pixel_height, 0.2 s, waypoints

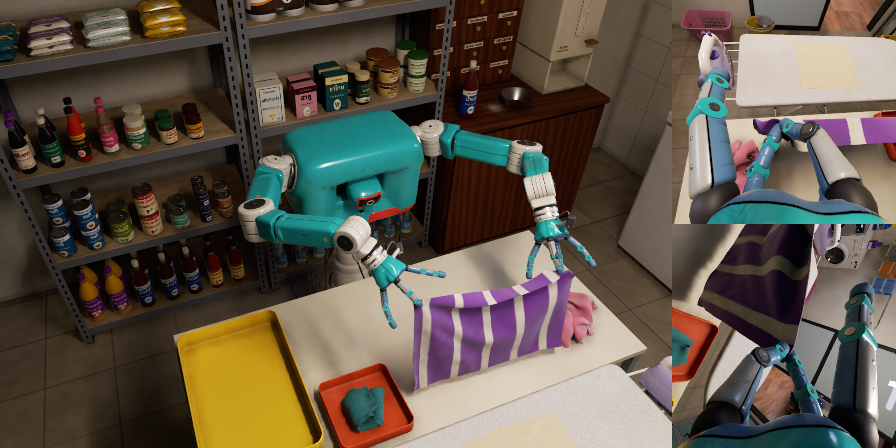R 165 965 864, 68 60 -41, 7 -62 -78, 0, tips 0 -1 124, 85 0 118, 0 5 126, -75 0 122. L 535 994 988, 16 62 -77, -51 -61 -60, 0, tips 0 2 123, 75 0 122, 0 -7 124, -75 0 122. Base. Camera 1307, -1 64 76, 100 2 0

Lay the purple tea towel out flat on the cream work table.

R411299329503498501500t500528475i500500500m500458460r500500500 L554268302504500501501t500478483i501500500m500532474r500500500 B500500500
